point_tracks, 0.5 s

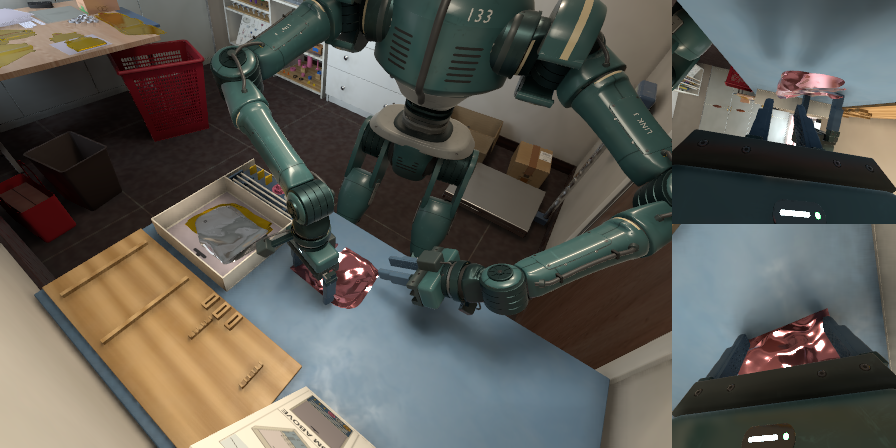R -49 113 670, -4 71 71, -59 -58 55, 103. L 108 87 642, -71 -6 70, -61 55 -57, 30. Base. Camera 1371, 8 -67 -74
0: (310.5, 238.4, 0.585)
1: (328.6, 298.9, 0.636)
2: (295.7, 258.4, 0.704)
10: (447.3, 277.7, 0.558)
11: (382.8, 274.9, 0.628)
12: (395.7, 259.1, 0.657)
base: (0.000, 0.000, 0.000)

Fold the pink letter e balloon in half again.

0: (320.2, 219.4, 0.562)
1: (338.7, 280.0, 0.620)
2: (301.4, 244.9, 0.676)
10: (447.1, 277.9, 0.558)
11: (382.7, 275.1, 0.628)
12: (395.6, 259.3, 0.656)
